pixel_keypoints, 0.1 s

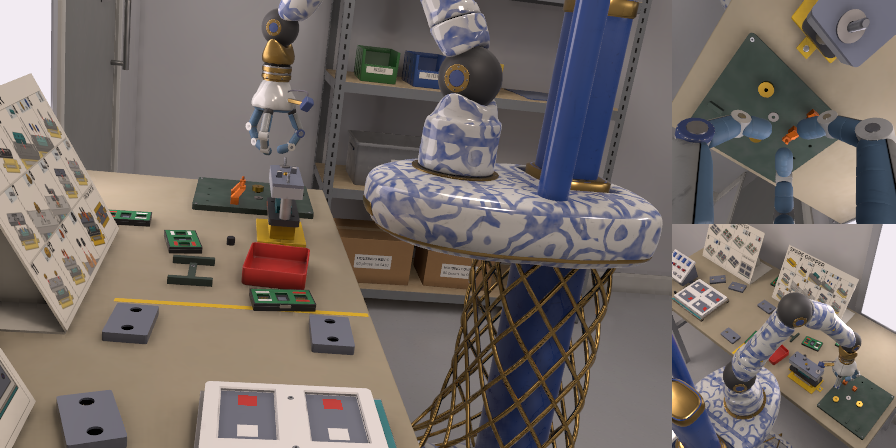R -136 -147 1532, -11 95 28, -94 0 -35, 28, tips 0 -22 133, 19 11 133, -19 11 133. Base. Camera 426, 12 -95 -29

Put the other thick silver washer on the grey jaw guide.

R432334523440418524415417521t500500500i500500500m500500500
